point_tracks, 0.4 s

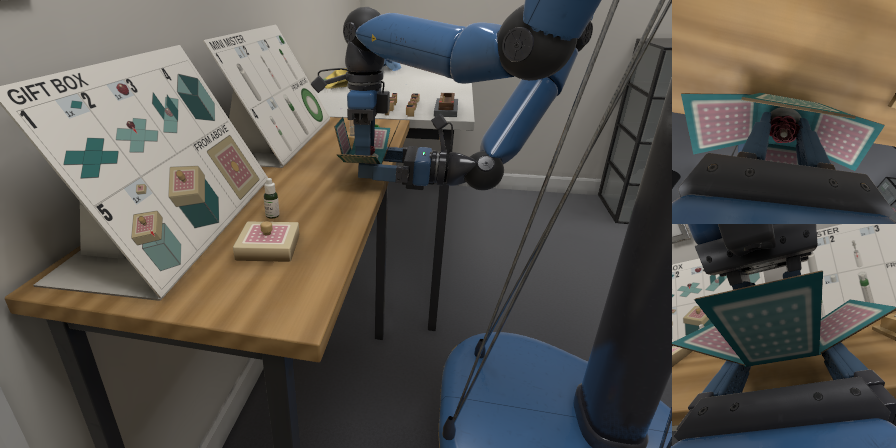R 67 -126 941, -97 -11 20, 23 -45 87, 94. L 58 -148 931, 3 88 47, 23 -46 86, 37. Base. Camera 354, -2 -89 -45
0: (428.1, 165.5, 0.917)
1: (363.1, 170.5, 0.892)
2: (372.3, 151.9, 0.990)
10: (363.7, 88.1, 0.875)
11: (366.5, 144.8, 0.956)
12: (361.4, 154.0, 0.907)
base: (0.000, 0.000, 0.000)

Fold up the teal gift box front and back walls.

0: (428.2, 164.8, 0.916)
1: (363.1, 169.0, 0.890)
2: (372.4, 150.4, 0.988)
10: (363.7, 98.0, 0.883)
11: (366.5, 154.0, 0.960)
12: (361.9, 162.5, 0.916)
